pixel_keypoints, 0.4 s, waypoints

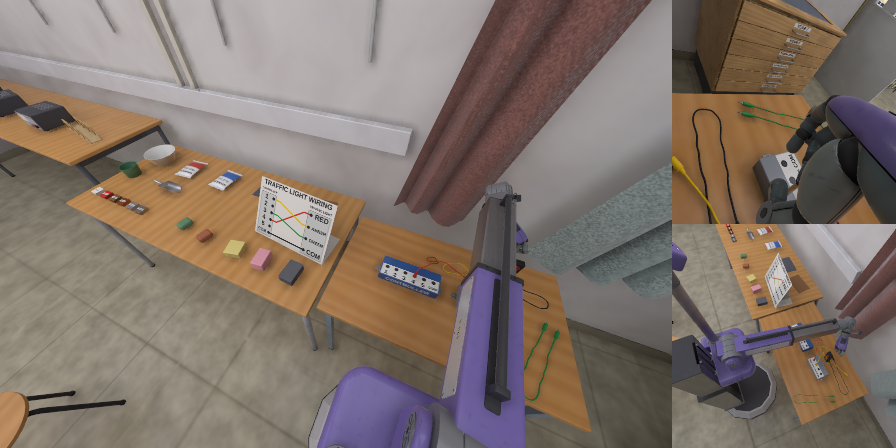R 657 92 855, 18 67 72, 31 65 -69, 13, tips 17 25 104, 17 70 105, 6 36 86, -8 31 78, -18 32 70. Base. Head 23 49. Camera 927, 0 -66 -75

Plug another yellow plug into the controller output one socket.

R696512485685538480688544489t500499500i500497500m500500499r500500499l501500500 B499500500 E500500
